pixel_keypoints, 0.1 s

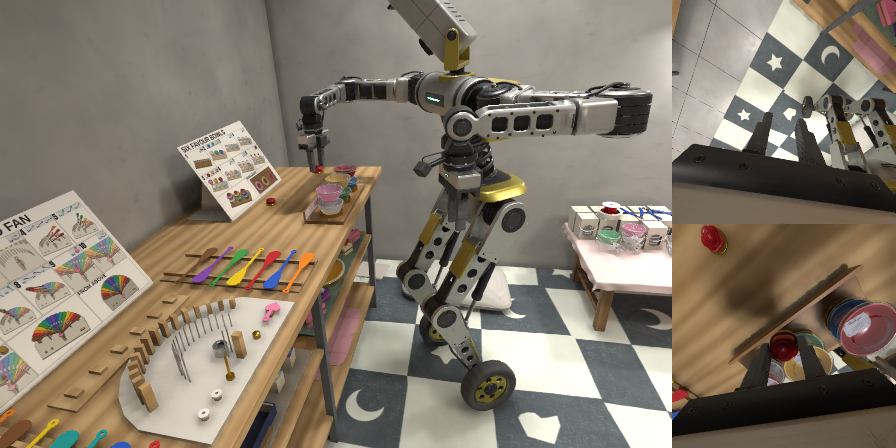R -66 -200 1402, 8 90 42, 64 -37 67, 37. L 261 -7 866, 10 90 43, -9 -42 90, 32. Base. Camera 552, -9 -90 -43

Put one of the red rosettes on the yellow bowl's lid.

R489357488488412490496407486 L621414500 B500500500
